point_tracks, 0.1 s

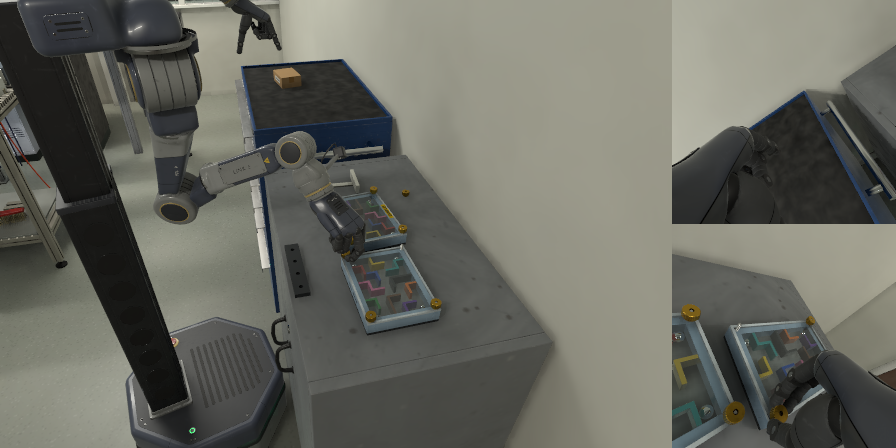R 22 58 909, 1 80 60, 78 37 -51, 11, tips 15 32 124, 24 56 125, 6 59 125, -10 43 56, -22 41 51. L -221 -512 1253, 0 80 60, -94 20 -27, 71, tips 15 12 123, 15 -104 124, 6 -44 74, -10 -41 66, -21 -39 60. Base. Camera 643, 0 -80 -60
0: (345.9, 203.2, 0.837)
1: (339.7, 247.4, 0.917)
2: (351.3, 253.3, 0.901)
3: (0.015, 0.032, 0.124)
4: (0.024, 0.056, 0.125)
5: (0.006, 0.059, 0.125)
6: (-0.010, 0.043, 0.056)
7: (-0.022, 0.041, 0.051)
10: (254.3, 1.3, 1.181)
11: (243.2, 48.4, 1.241)
12: (274.2, 45.7, 1.265)
13: (0.015, 0.012, 0.123)
14: (0.015, -0.104, 0.124)
15: (0.006, -0.044, 0.074)
16: (-0.010, -0.041, 0.066)
17: (-0.021, -0.039, 0.060)
base: (0.000, 0.000, 0.000)

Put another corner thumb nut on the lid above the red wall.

0: (346.5, 203.5, 0.837)
1: (342.2, 248.4, 0.915)
2: (348.6, 253.0, 0.903)
3: (0.017, 0.047, 0.119)
4: (0.023, 0.051, 0.123)
5: (0.006, 0.052, 0.122)
7: (-0.021, 0.041, 0.051)
10: (254.4, 1.3, 1.181)
11: (243.3, 48.5, 1.241)
12: (274.3, 45.7, 1.265)
13: (0.015, 0.013, 0.123)
14: (0.015, -0.106, 0.124)
15: (0.006, -0.044, 0.075)
